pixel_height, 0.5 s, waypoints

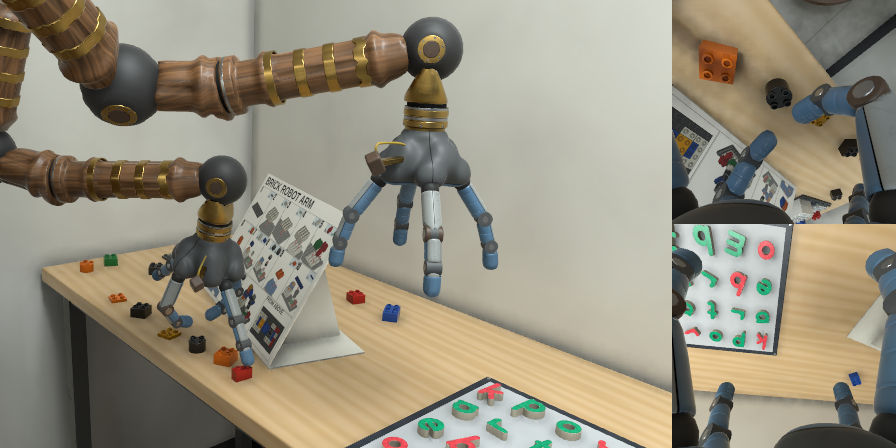R 124 272 892, 0 100 0, -9 0 100, 195, tips 0 -110 179, 109 0 179, 0 109 179, -109 0 179. L -226 487 1125, -18 97 17, -70 0 -71, 30, tips 0 24 163, 146 0 157, 0 -25 163, -146 0 158. Base. Camera 540, 1 25 97, 100 -5 0

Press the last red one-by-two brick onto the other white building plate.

R413256269 L182323054500500500499t500500500i499500500m500500500r500500500 B500500500
